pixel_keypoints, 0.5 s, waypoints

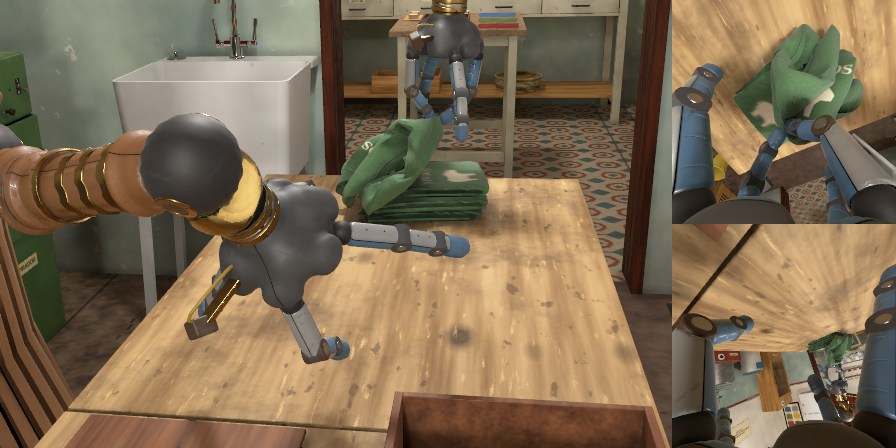R -5 67 911, 39 40 83, -8 -88 47, 119, tips 0 -69 179, 145 0 159, 0 69 179, -146 0 157. L 184 -188 1494, -4 94 34, -98 3 -19, 0, tips 0 14 178, 116 0 177, 4 -5 173, -116 0 177. Camera 500, -3 -94 -34

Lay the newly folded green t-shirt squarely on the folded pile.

R445527500500685499490503501t500500500i501500499m500500500r500500501 L638273509623373510634374509t500477484i500500500m496526480r500500500
